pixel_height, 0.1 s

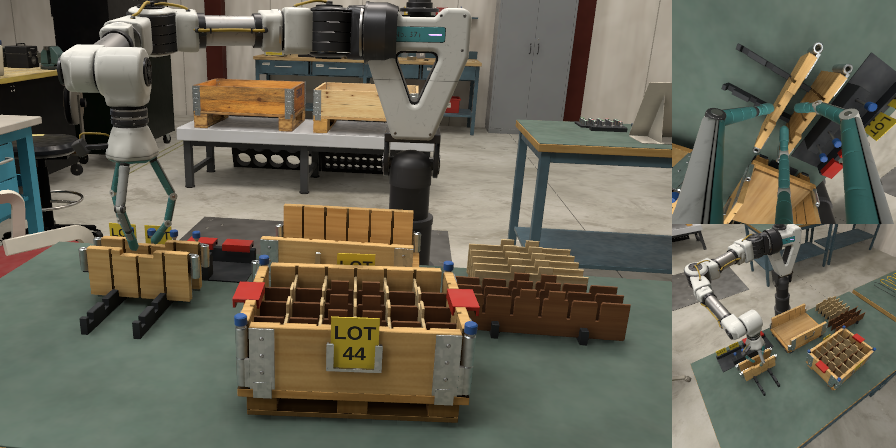R -340 382 1066, 0 100 0, 12 0 99, 36, tips 0 -24 200, 21 12 199, -21 12 200. Base. Camera 507, 1 31 95, 100 -2 0

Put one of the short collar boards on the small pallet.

R139241120500500500499t500500499i500500500m500500500 B500500500
